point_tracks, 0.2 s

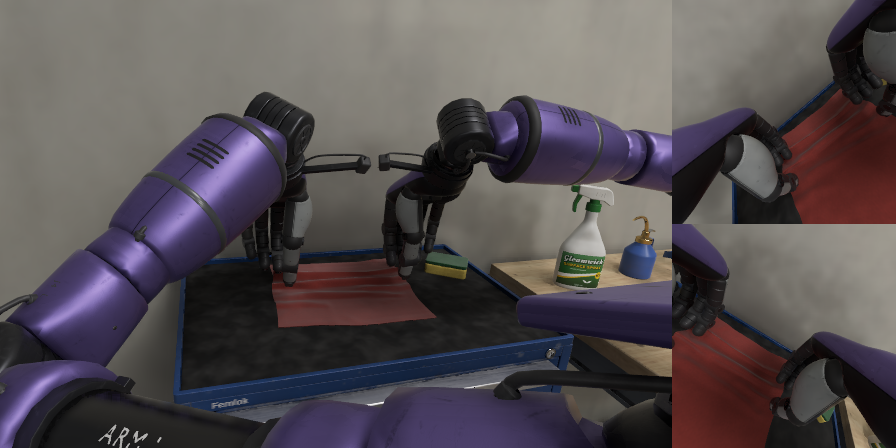R 140 82 959, -7 95 32, -17 -32 93, 34, tips 26 52 218, 36 112 219, 7 112 219, -22 113 213, -48 117 191. L -97 88 900, -4 95 32, 17 33 -93, 34, tips 26 -52 218, 37 -112 220, 7 -112 219, -21 -113 213, -48 -117 191. Camera 431, 5 -95 -32
0: (406.2, 207.8, 0.921)
1: (403.2, 265.7, 0.934)
2: (395.8, 255.7, 0.984)
3: (0.026, 0.052, 0.218)
4: (0.036, 0.112, 0.219)
5: (0.007, 0.112, 0.219)
6: (-0.022, 0.113, 0.213)
7: (-0.048, 0.117, 0.191)
10: (287.7, 210.2, 0.861)
11: (288.5, 271.9, 0.875)
12: (286.7, 261.0, 0.925)
13: (0.026, -0.052, 0.218)
14: (0.037, -0.112, 0.220)
15: (0.007, -0.112, 0.219)
16: (-0.021, -0.113, 0.213)
17: (-0.048, -0.117, 0.191)

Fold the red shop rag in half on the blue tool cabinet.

0: (404.1, 209.0, 0.923)
1: (400.7, 265.5, 0.943)
2: (394.5, 257.7, 0.981)
3: (0.026, 0.058, 0.218)
4: (0.036, 0.107, 0.219)
5: (0.007, 0.102, 0.219)
6: (-0.022, 0.108, 0.213)
7: (-0.048, 0.112, 0.191)
10: (287.5, 212.4, 0.862)
11: (288.3, 273.0, 0.880)
12: (286.4, 264.1, 0.921)
13: (0.026, -0.057, 0.218)
14: (0.037, -0.106, 0.220)
15: (0.007, -0.107, 0.219)
16: (-0.021, -0.108, 0.213)
17: (-0.048, -0.112, 0.191)
